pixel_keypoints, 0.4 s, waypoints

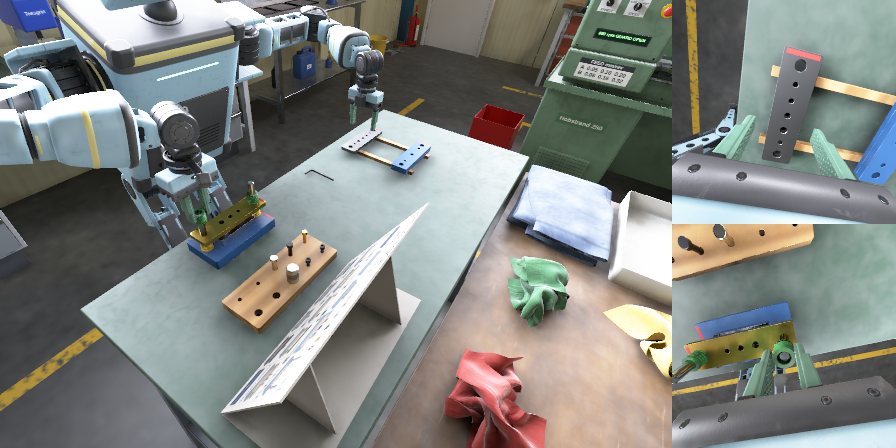R -304 -25 790, -5 74 67, -58 52 -63, 28. L 96 -360 1278, -5 75 66, 82 41 -40, 74. Base. Camera 660, 4 -74 -67

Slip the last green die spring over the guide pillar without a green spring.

R354435533369497519363503542 L529299500 B500500500
